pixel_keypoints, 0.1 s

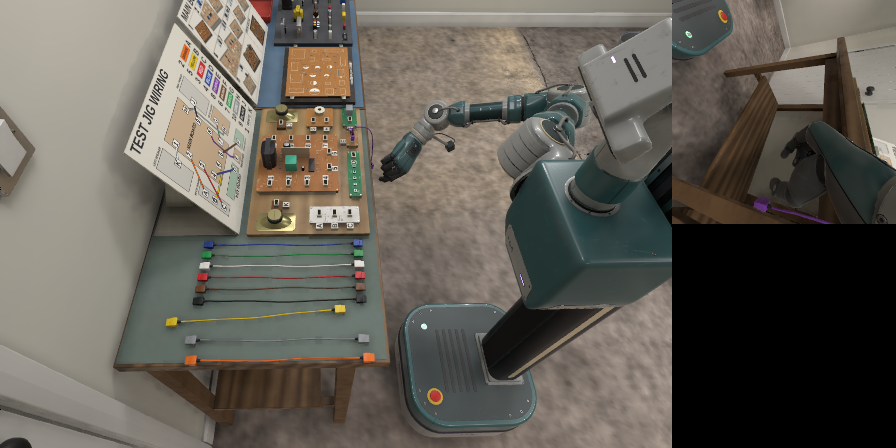R 145 -156 1213, -66 29 69, -23 80 -56, 19, tips 15 23 124, 15 70 125, 6 43 74, -10 40 66, -21 39 60. Base. Camera 1550, 1 -57 -82

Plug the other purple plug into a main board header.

R577399496548412502543428499t500500500i499501500m500500500r499500500l501500500 B500500500
